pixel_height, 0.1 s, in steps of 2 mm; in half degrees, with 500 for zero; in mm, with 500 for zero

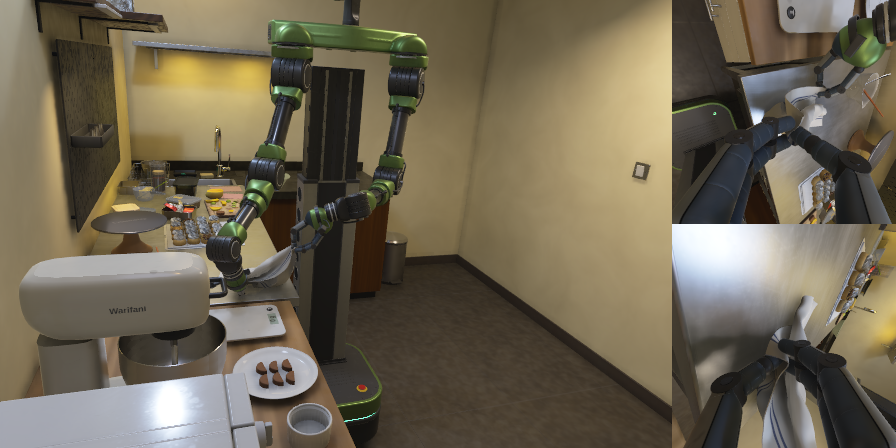R -271 668 1363, -12 54 84, -46 -77 43, 0, tips 0 -8 146, 12 2 148, -12 2 147. L -82 555 1401, -53 85 -4, -84 -53 -7, 0, tips 0 15 144, 12 3 145, -12 3 145. Camera 1606, 2 31 95, 100 -7 0

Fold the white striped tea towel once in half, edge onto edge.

R236281469500500500500t500520489i500483491m500484491 L298247525t500485493i500511493m500512493
